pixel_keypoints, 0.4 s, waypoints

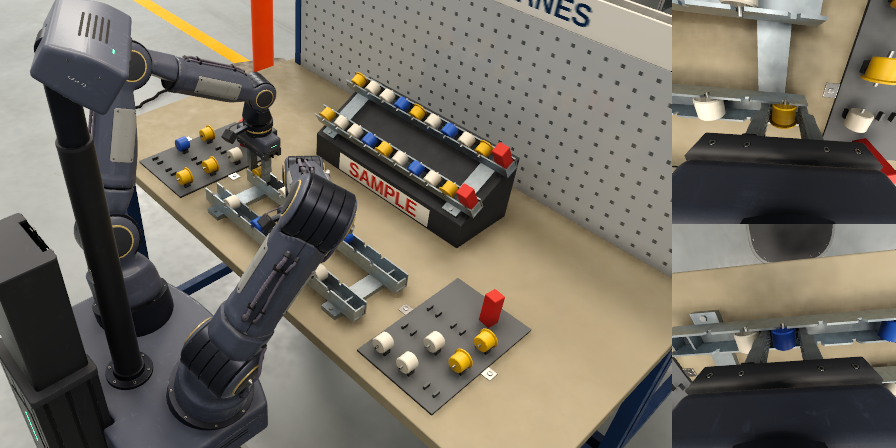R -71 76 1428, -5 76 64, -68 -50 54, 39. L -185 -123 1655, -5 76 64, -68 -50 54, 39. Base. Camera 1025, 4 -76 -65

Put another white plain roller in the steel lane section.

R467474487476553488457531488 L421347491414402493431420490 B500500500
